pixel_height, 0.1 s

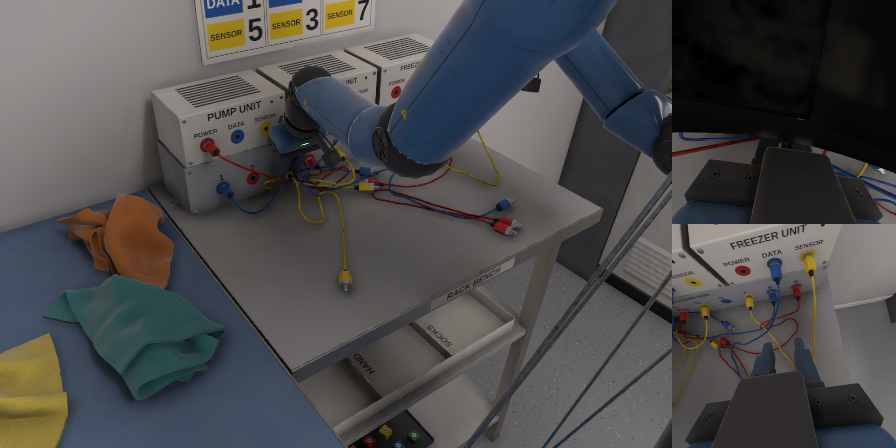R 276 442 1056, -31 85 43, 82 1 57, 29. L -87 577 973, -24 90 35, 82 0 57, 18. Base. Camera 629, 1 59 81, 100 -2 0

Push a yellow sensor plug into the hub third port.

R469090186500500500500 L283165053502500502482 B500500500
